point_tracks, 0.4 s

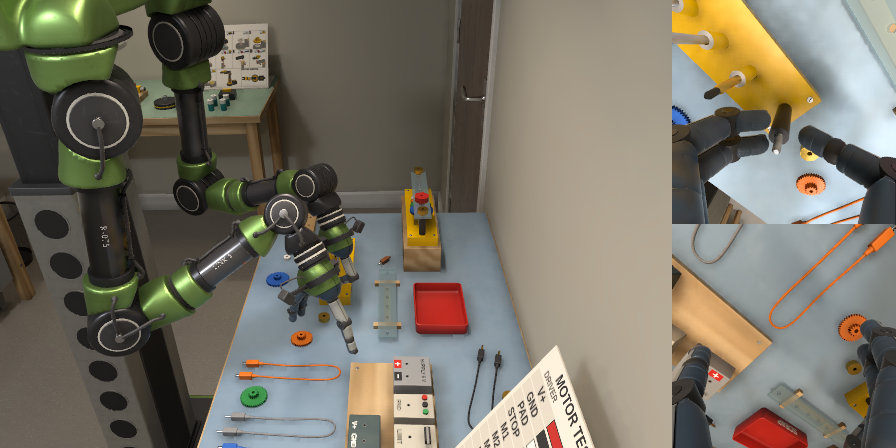R -24 197 1107, 6 86 51, -72 -32 62, 126, tips 0 -75 145, 12 73 147, -12 74 147. L -3 127 1329, -2 82 57, 64 45 -63, 22, tips 0 20 130, 12 -19 130, -12 -19 131. Base. Camera 851, -5 -86 -51
0: (317.6, 275.7, 1.046)
1: (350.4, 344.8, 1.062)
2: (296.0, 311.5, 1.153)
3: (0.000, -0.075, 0.145)
4: (0.012, 0.073, 0.147)
5: (-0.012, 0.074, 0.147)
10: (334.6, 236.0, 1.261)
11: (339.8, 283.5, 1.316)
12: (328.1, 274.1, 1.343)
13: (0.000, 0.020, 0.130)
14: (0.012, -0.019, 0.130)
15: (-0.012, -0.019, 0.131)
base: (0.000, 0.000, 0.000)

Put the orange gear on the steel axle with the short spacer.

0: (315.0, 273.0, 1.056)
1: (342.8, 338.5, 1.079)
2: (297.9, 311.2, 1.155)
3: (0.000, -0.059, 0.145)
4: (0.012, 0.056, 0.146)
5: (-0.012, 0.058, 0.146)
10: (333.6, 212.5, 1.234)
11: (339.1, 262.3, 1.289)
12: (326.9, 253.2, 1.315)
